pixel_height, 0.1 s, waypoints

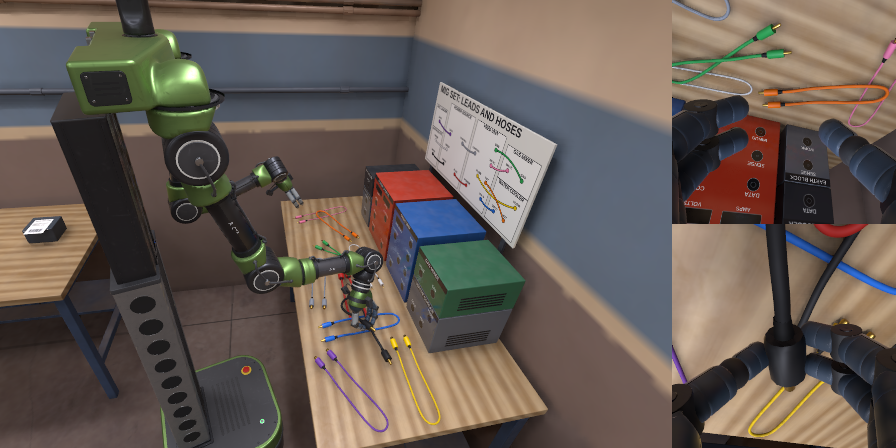R 143 947 801, 25 97 -6, 66 -13 74, 19, tips 0 -17 144, 12 19 146, -12 19 146. L -138 788 1327, 42 88 21, -44 0 90, 45, tips 0 32 146, 12 -31 146, -12 -31 146. Base. Camera 1061, 2 56 83, 100 -4 0

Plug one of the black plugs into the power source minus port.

R360310135498470501485t500524489i500479491m500478491 L295199272500500500501t500500500i500499501m500499501 B500500500
